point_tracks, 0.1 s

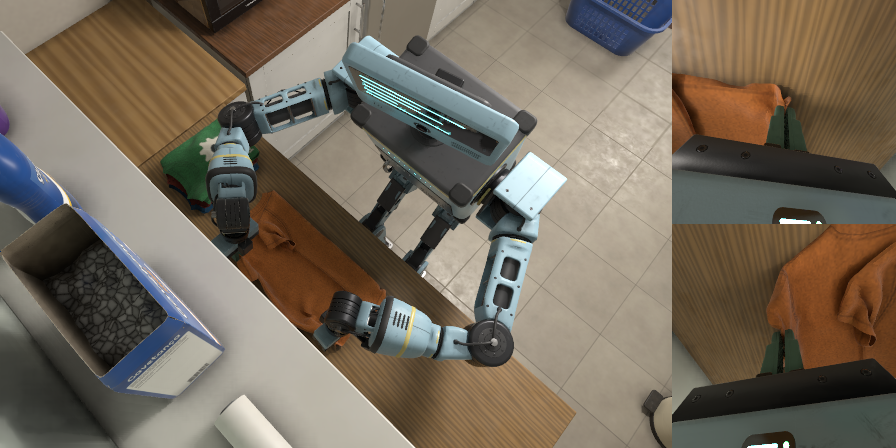R -257 80 1191, -14 49 86, 66 -60 45, 5. L -12 293 1168, -14 49 86, -74 52 -42, 3. Base. Camera 2134, 2 -39 -92
0: (234.2, 231.5, 1.088)
1: (232.9, 256.6, 1.186)
2: (240.0, 250.5, 1.197)
10: (337.3, 323.2, 1.065)
11: (327.1, 340.4, 1.163)
12: (333.7, 334.8, 1.172)
base: (0.000, 0.000, 0.000)

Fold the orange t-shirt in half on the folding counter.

0: (245.0, 221.9, 1.097)
1: (241.2, 248.8, 1.191)
2: (247.5, 243.7, 1.202)
10: (341.7, 318.6, 1.069)
11: (329.9, 337.4, 1.164)
12: (335.7, 332.6, 1.174)
